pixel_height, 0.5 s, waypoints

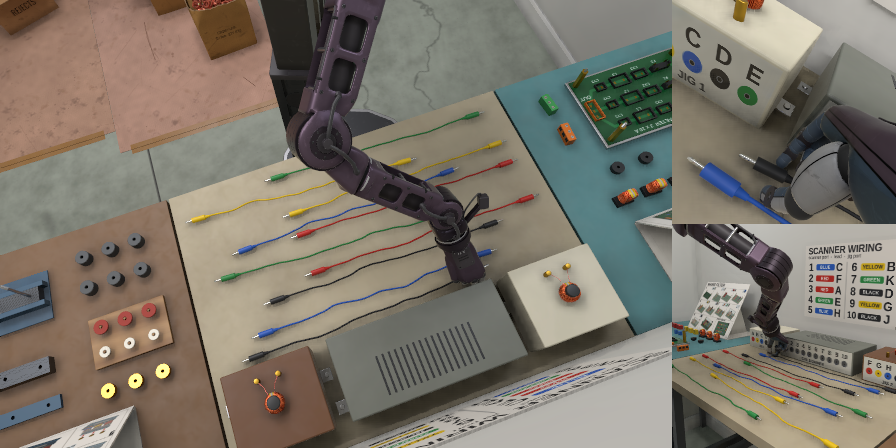R 235 951 258, 23 97 12, 34 3 -94, 10, tips 13 24 104, 13 56 105, 5 37 63, -8 34 55, -18 33 50. Base. Camera 965, -5 93 36, 100 5 0

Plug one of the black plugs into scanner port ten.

R471268014500500500490t500506500i501492500m500500500r500500499l501500500 B500500500
